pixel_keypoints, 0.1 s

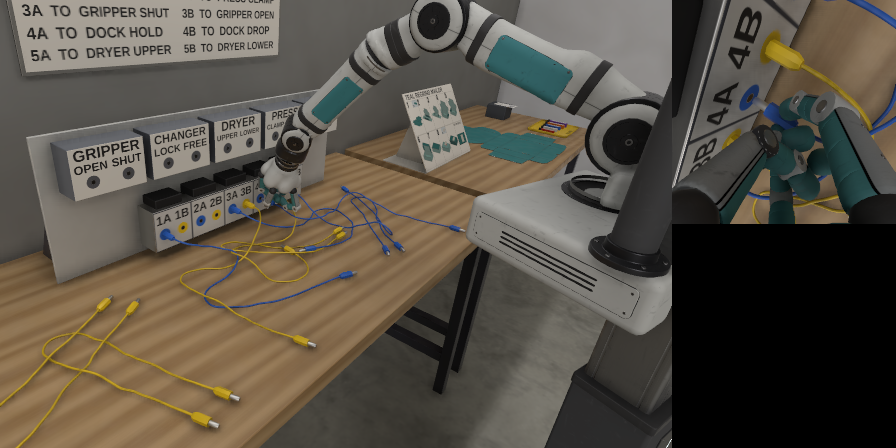R -174 -62 1266, -35 58 74, 28 82 -51, 29, tips 0 29 98, 10 -7 145, 16 22 108, -10 7 145, 14 5 119. Base. Camera 593, 9 -89 -45

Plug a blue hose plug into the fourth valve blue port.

R445419502433455499436473502t500499502i484510488m500500500r515488488l501501498 B500500500
